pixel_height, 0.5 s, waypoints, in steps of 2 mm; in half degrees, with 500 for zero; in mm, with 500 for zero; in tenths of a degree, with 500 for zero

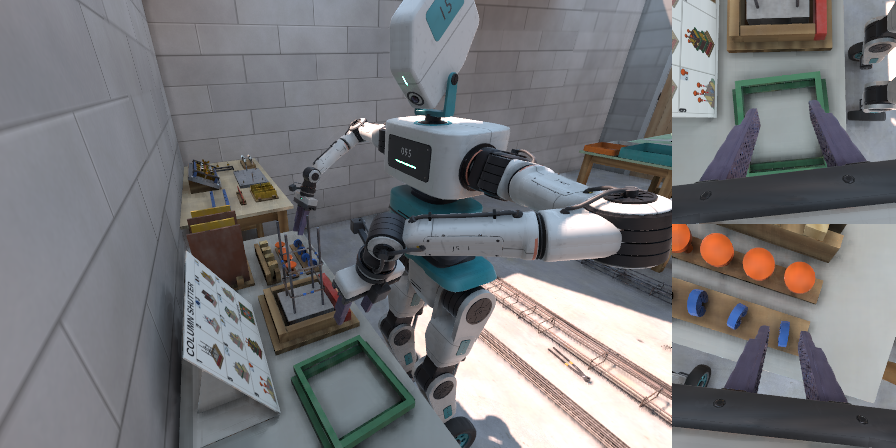R -192 629 1234, -28 94 -19, -54 0 84, 36. L 21 471 524, -21 91 36, 86 -1 51, 60. Base. Camera 1439, -1 44 90, 100 3 0

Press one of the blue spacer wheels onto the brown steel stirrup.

R297231402 L351314480501506501499 B500500500
